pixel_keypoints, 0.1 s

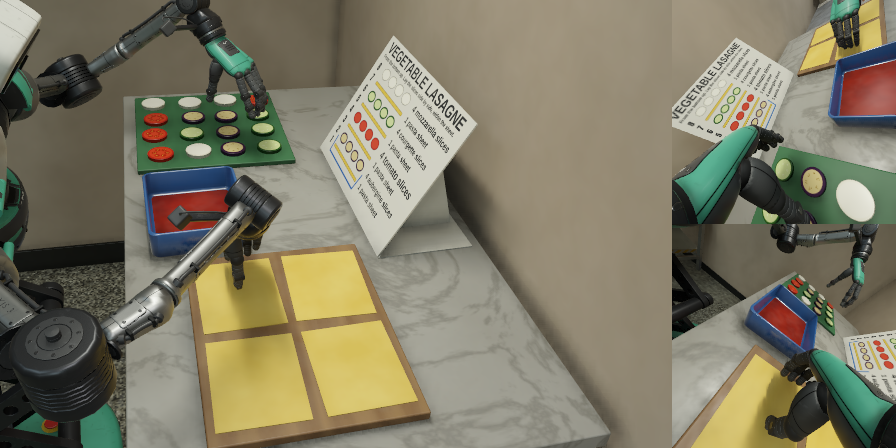R -168 71 1139, -6 82 58, -26 -57 78, 60, tips 15 10 124, 21 84 126, 4 85 125, -12 85 122, -27 84 111. L -224 -256 1465, -6 82 57, -86 -34 39, 96, tips 15 12 123, 21 -106 124, 4 -106 125, -13 -107 122, -28 -104 102. Base. Camera 771, 6 -82 -57

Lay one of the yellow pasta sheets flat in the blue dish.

R397478502402591501395544504t500500500i500500500m500500500r500500500l499503499 L394240500 B500500500
